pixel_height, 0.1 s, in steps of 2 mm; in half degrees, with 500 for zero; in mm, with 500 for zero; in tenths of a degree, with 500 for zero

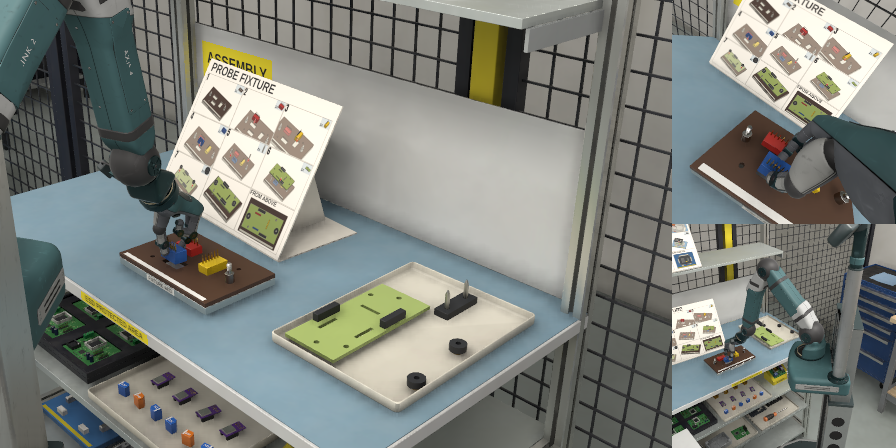R -271 701 1396, -21 97 14, 71 5 71, 9, tips 17 30 124, 16 64 125, 7 45 63. Base. Camera 1608, 1 42 91, 100 -1 0

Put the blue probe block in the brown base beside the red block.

R174248451501497497491t501513496i502486496m500500500 B500500500
